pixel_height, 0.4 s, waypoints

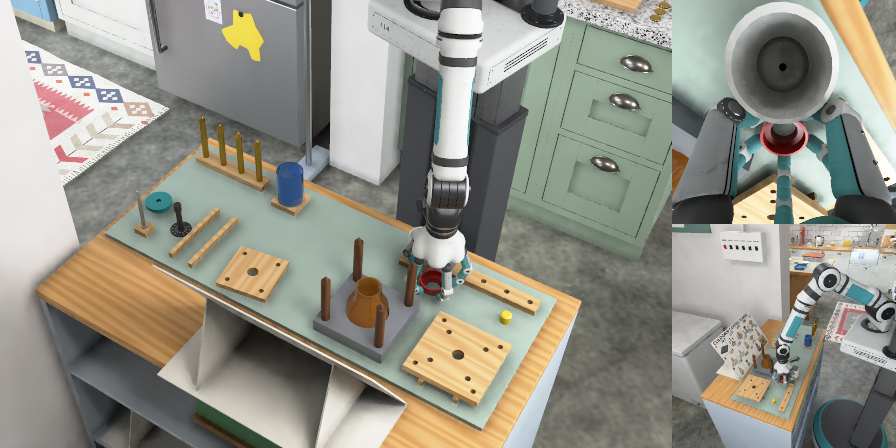R 214 1297 1129, 0 100 1, 79 0 -62, 55, tips 0 -35 147, 34 -11 147, 21 29 147, -21 29 147, -33 -11 147. Base. Camera 1333, 1 71 70, 100 -2 0

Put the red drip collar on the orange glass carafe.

R433280036500500500482t500508498i489503497m494490497r507490497l512503496 B500500500
